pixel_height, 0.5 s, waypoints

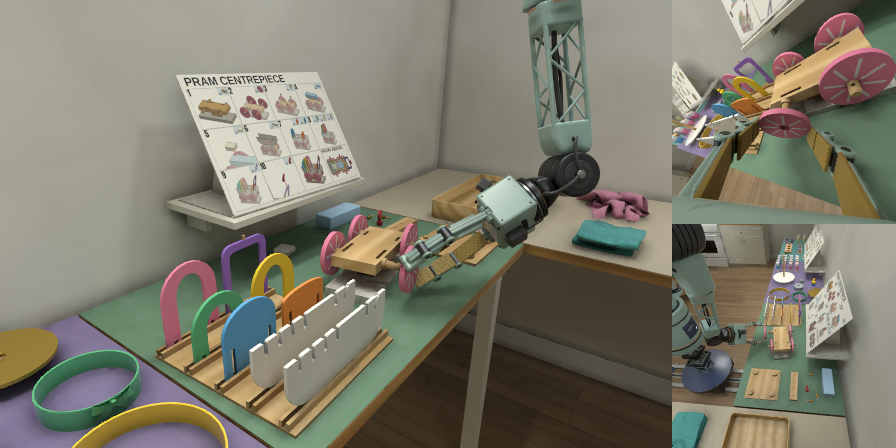R 166 387 813, -84 54 -11, 35 68 65, 93. Base. Camera 462, 0 34 94, 100 0 0

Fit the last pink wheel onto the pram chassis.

R413267074500500501493 B500500500
